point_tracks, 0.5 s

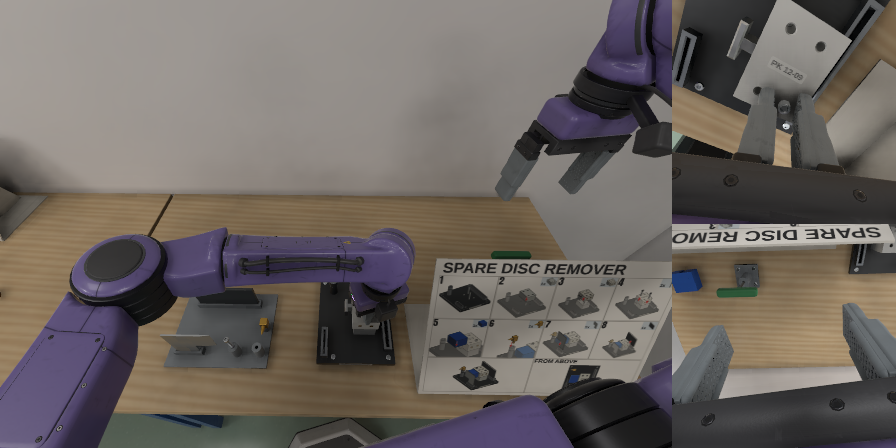R 297 -56 409, 0 65 76, -99 11 -9, 94. L 75 186 577, 0 65 76, 95 -23 20, 18. Base. Camera 656, 0 -65 -76
0: (596.4, 104.8, 0.318)
1: (573.5, 180.8, 0.415)
2: (501.6, 188.2, 0.404)
10: (378.6, 285.2, 0.486)
11: (380.1, 310.5, 0.581)
12: (363.0, 316.0, 0.573)
base: (0.000, 0.000, 0.000)

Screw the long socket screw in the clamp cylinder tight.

0: (596.6, 104.2, 0.318)
1: (573.6, 180.3, 0.414)
2: (501.7, 187.8, 0.404)
10: (379.0, 284.8, 0.486)
11: (372.1, 304.3, 0.589)
12: (371.6, 322.0, 0.565)
